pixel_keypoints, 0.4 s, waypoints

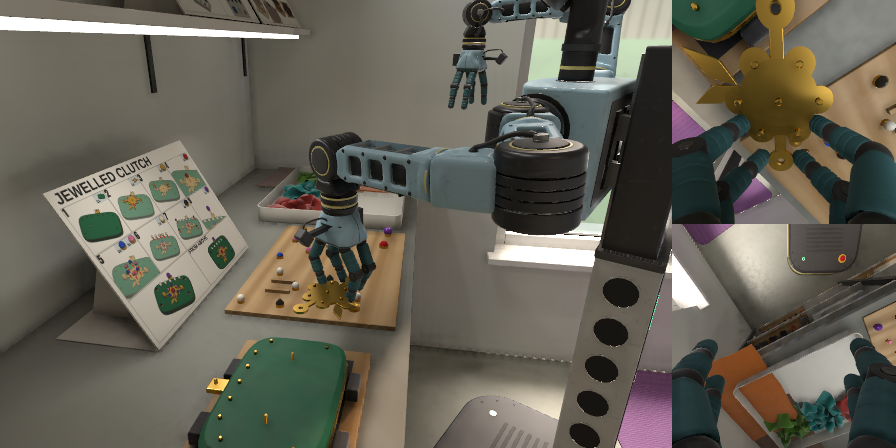R 362 -335 1273, 0 93 36, -62 28 -73, 112, tips 19 -66 131, 19 66 131, -19 66 131, -19 -66 131. L 11 99 796, 4 92 40, -70 -26 66, 47, tips 19 28 131, 19 -36 132, -19 -21 132, -19 16 132. Base. Camera 476, 0 -93 -36

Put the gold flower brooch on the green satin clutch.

R635247500 L468544307455650305489660339t500495499i500506499m500504498r500497499 B500500500
